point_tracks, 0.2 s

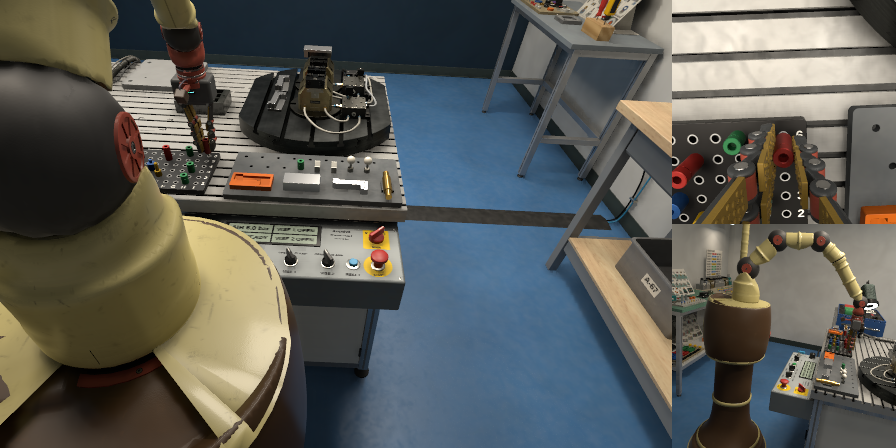R -345 -217 1030, -4 73 68, 100 4 1, 16. Base. Camera 1505, 4 -74 -67
0: (196.1, 98.8, 0.949)
1: (198.7, 141.4, 1.030)
2: (212.1, 142.0, 1.030)
base: (0.000, 0.000, 0.000)

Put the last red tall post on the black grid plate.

0: (196.6, 99.6, 0.951)
1: (202.0, 142.2, 1.032)
2: (209.6, 142.5, 1.032)
